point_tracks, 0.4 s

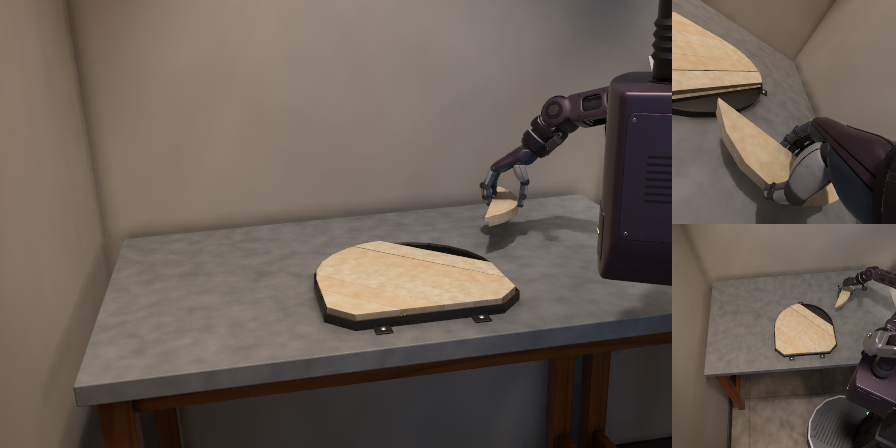R 343 -47 1488, 0 97 24, -94 -9 32, 47, tips 11 10 104, 18 69 105, 4 70 105, -10 71 103, -23 66 92. Base. Camera 527, -5 -95 -32
0: (507.8, 141.0, 1.459)
1: (521.1, 201.3, 1.477)
2: (487.4, 198.8, 1.499)
3: (0.011, 0.010, 0.104)
4: (0.018, 0.069, 0.105)
5: (0.004, 0.070, 0.105)
6: (-0.010, 0.071, 0.103)
7: (-0.023, 0.066, 0.092)
base: (0.000, 0.000, 0.000)

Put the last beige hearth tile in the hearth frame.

0: (495.1, 143.1, 1.439)
1: (505.5, 203.2, 1.466)
2: (479.0, 202.9, 1.469)
3: (0.014, 0.048, 0.092)
4: (0.017, 0.048, 0.101)
5: (0.003, 0.058, 0.103)
6: (-0.010, 0.065, 0.102)
